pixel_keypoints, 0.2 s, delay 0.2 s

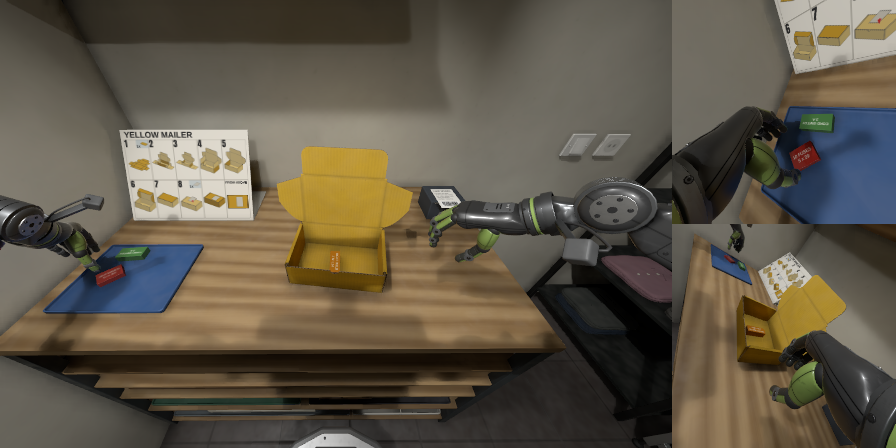R 227 50 455, -21 65 73, -78 -56 28, 40, tips 15 19 124, 21 73 126, 4 74 126, -12 75 122, -28 76 109. L -601 83 554, -1 76 64, 69 47 -55, 62, tips 15 -8 124, 21 -85 125, 4 -85 125, -13 -86 122, -28 -88 109. Base. Head 0 40. Camera 502, 0 -77 -64

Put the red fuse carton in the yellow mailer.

R652473500t500500500i500500500r500500500l500500500 L229506537267572537265546527t500500500m500500500r500500500l500500500 B500500500
